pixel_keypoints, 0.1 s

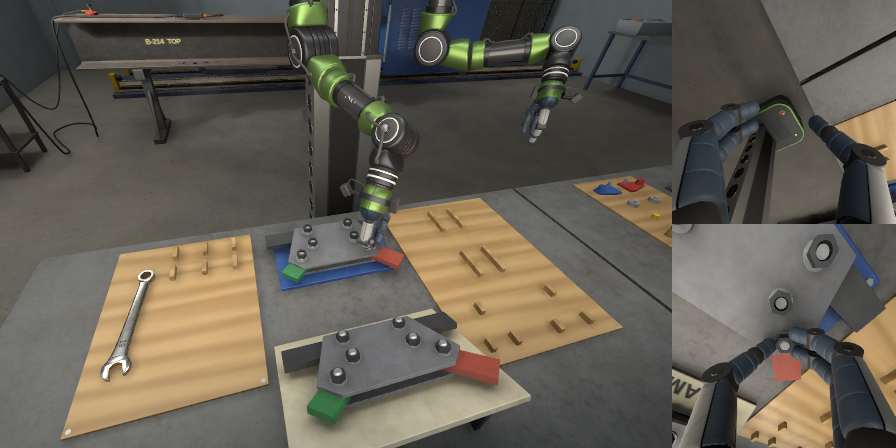R 81 38 721, -1 75 66, 48 -58 67, 14, tips 0 -17 145, 12 14 146, -12 14 146. L 588 -272 955, -4 77 64, -30 60 -74, 55, tips 0 37 146, 12 -35 146, -12 -36 146. Base. Camera 537, 4 -77 -63

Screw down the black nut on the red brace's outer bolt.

R538459503530525511538522489t500531481i500476488m500478489 L711303500694373496690356503i500500500m500500500 B500500500
